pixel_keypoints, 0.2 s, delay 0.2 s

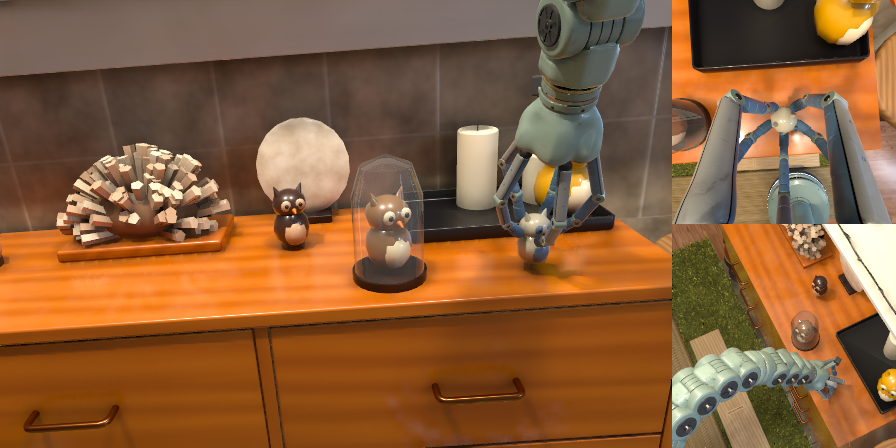R 270 2 721, 9 70 71, 57 55 -61, 34, tips 0 -23 191, 23 -7 191, 13 18 191, -14 20 191, -21 -7 191. Camera 1152, -7 -93 -36

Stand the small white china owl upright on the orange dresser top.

R715401503685494497708517509t500511496i484505495m491487494r509488495l517505494
